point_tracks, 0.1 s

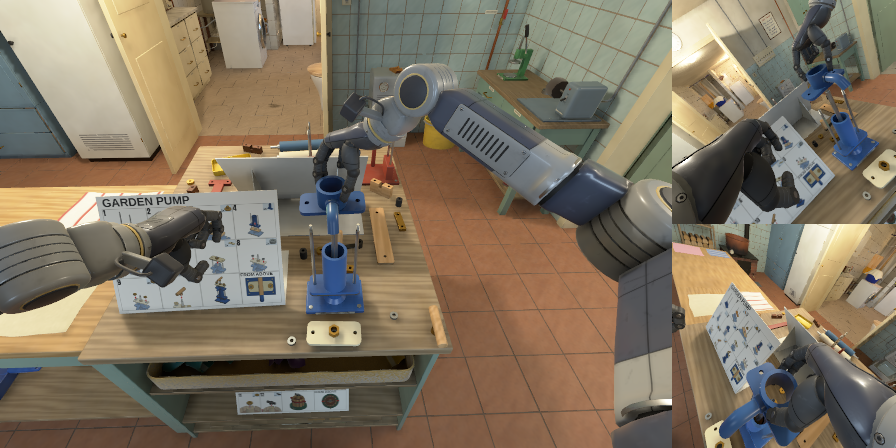R -7 -73 590, -24 82 52, -61 -54 57, 50, tips 14 10 124, 24 75 125, 6 75 125, -10 42 56, -22 42 51. L -202 50 512, 17 52 84, -23 85 -48, 20, tips 17 -23 106, 17 -72 108, 6 -43 74, -10 -40 66, -21 -39 60. Base. Head 0 43. Camera 715, 0 -73 -68
0: (347.8, 121.7, 0.527)
1: (342.7, 193.3, 0.570)
2: (320.3, 175.9, 0.610)
3: (0.014, 0.010, 0.124)
4: (0.024, 0.075, 0.125)
5: (0.006, 0.075, 0.125)
6: (-0.010, 0.042, 0.056)
7: (-0.022, 0.042, 0.051)
10: (165.9, 214.1, 0.411)
11: (206.6, 264.7, 0.502)
12: (216.8, 243.0, 0.521)
13: (0.017, -0.023, 0.106)
14: (0.017, -0.072, 0.108)
15: (0.006, -0.043, 0.074)
16: (-0.010, -0.040, 0.066)
17: (-0.021, -0.039, 0.060)
base: (0.000, 0.000, 0.000)
head: (0.001, 0.750)

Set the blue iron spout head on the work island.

0: (351.6, 121.7, 0.524)
1: (343.4, 191.9, 0.570)
2: (325.4, 178.1, 0.601)
3: (0.020, 0.061, 0.107)
4: (0.021, 0.048, 0.118)
5: (0.006, 0.050, 0.116)
6: (-0.011, 0.042, 0.056)
10: (165.6, 214.2, 0.411)
11: (206.4, 264.8, 0.502)
12: (216.6, 243.0, 0.521)
13: (0.017, -0.022, 0.106)
14: (0.017, -0.071, 0.108)
